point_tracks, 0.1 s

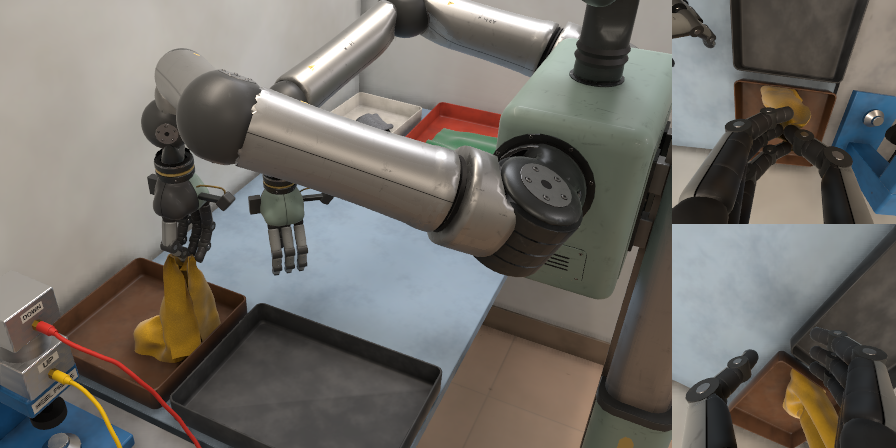R -97 54 1307, 0 83 56, 27 54 -79, 60, tips 0 -40 145, 23 38 146, 0 38 146, -23 38 147. L -246 44 1158, 0 82 57, -42 51 -75, 0, tips 0 9 145, 23 1 145, 0 -8 147, -23 4 144. Base. Camera 933, 0 -83 -56
0: (280.0, 197.8, 1.240)
1: (278.5, 240.1, 1.339)
2: (287.6, 264.6, 1.276)
3: (0.000, -0.040, 0.145)
4: (0.023, 0.038, 0.146)
5: (0.000, 0.038, 0.146)
6: (-0.023, 0.038, 0.147)
10: (177.2, 187.8, 1.090)
11: (183.1, 252.8, 1.151)
12: (190.1, 246.3, 1.166)
13: (0.000, 0.009, 0.145)
14: (0.023, 0.001, 0.145)
15: (0.000, -0.008, 0.147)
16: (-0.023, 0.004, 0.144)
base: (0.000, 0.000, 0.000)

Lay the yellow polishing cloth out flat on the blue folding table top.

0: (281.9, 197.3, 1.241)
1: (280.2, 239.4, 1.340)
2: (289.8, 264.1, 1.277)
10: (179.0, 184.5, 1.089)
11: (184.4, 249.8, 1.149)
12: (191.2, 243.3, 1.164)
13: (0.000, -0.001, 0.140)
14: (0.023, 0.002, 0.144)
15: (0.000, 0.001, 0.144)
16: (-0.023, 0.004, 0.143)
